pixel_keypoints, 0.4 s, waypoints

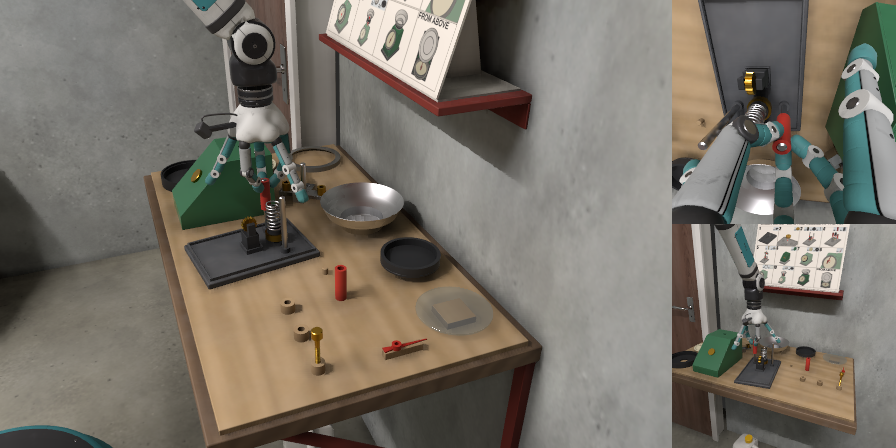R -133 -77 1096, 2 88 48, 43 -44 78, 13, tips 0 -14 146, 95 -30 143, 8 11 147, -10 13 146, -99 -32 140. Base. Camera 604, -1 -87 -50

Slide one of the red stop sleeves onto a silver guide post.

R422372516425466520432459511t500511494i505498496m496492495r505492495l499500500 B500500500
